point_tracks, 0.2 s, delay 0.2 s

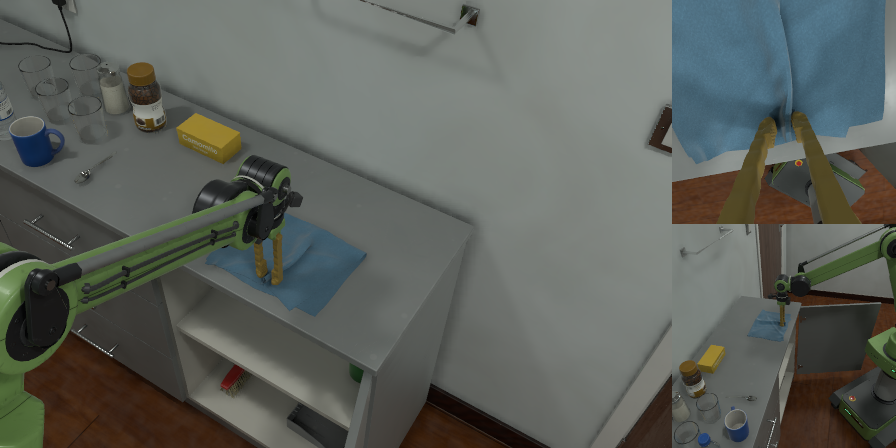R -136 100 1380, -3 69 72, 85 40 -35, 20. Camera 1893, 3 -69 -72
0: (265.8, 231.8, 1.293)
1: (260.5, 267.9, 1.387)
2: (276.4, 276.2, 1.373)

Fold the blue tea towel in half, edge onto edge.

0: (266.8, 232.9, 1.292)
1: (257.4, 266.9, 1.389)
2: (281.3, 279.4, 1.368)
